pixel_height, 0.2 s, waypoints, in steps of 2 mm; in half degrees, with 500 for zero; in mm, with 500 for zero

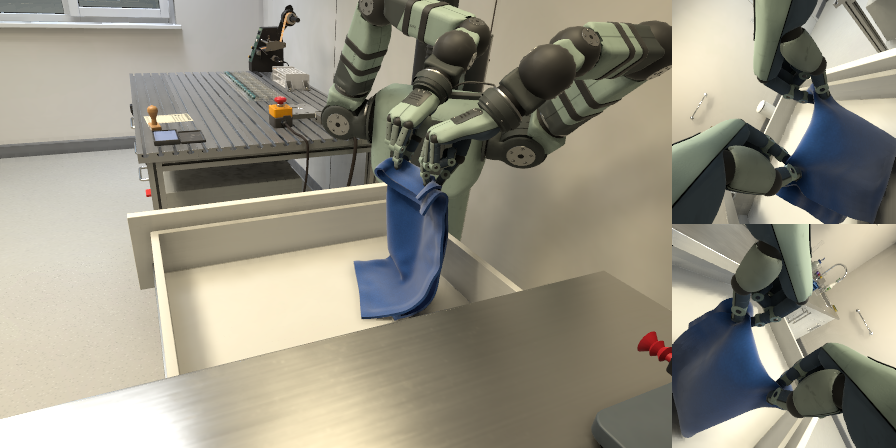R 119 249 719, -14 99 -6, -67 -14 -73, 0, tips 12 37 104, 13 51 105, 6 38 53, -8 36 47. L 159 248 637, -14 99 -5, 99 14 -5, 0, tips 12 -36 104, 13 -51 105, 6 -38 53, -8 -36 47. Camera 1221, 2 45 89, 100 -4 0

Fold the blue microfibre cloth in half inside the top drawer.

R414178470504500491500t506535477i508465479m500500500r500500500 L448199470504501491500t506466477i508536477m500500500r500500500
